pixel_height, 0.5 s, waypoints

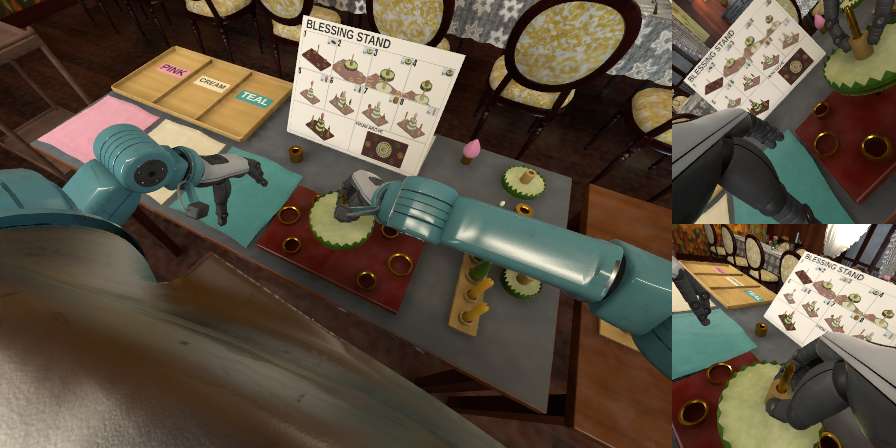R 14 454 308, -42 91 4, 5 -2 100, 18, tips 15 35 123, 21 68 125, 4 68 125. L -188 460 342, 0 100 0, -54 0 -84, 96, tips 15 12 123, 21 -106 124, 4 -106 125. Base. Head 32 58. Camera 605, 0 85 52, 100 0 0

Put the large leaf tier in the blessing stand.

R342214138500500500486t503519493i499487496m501492497 L242199144
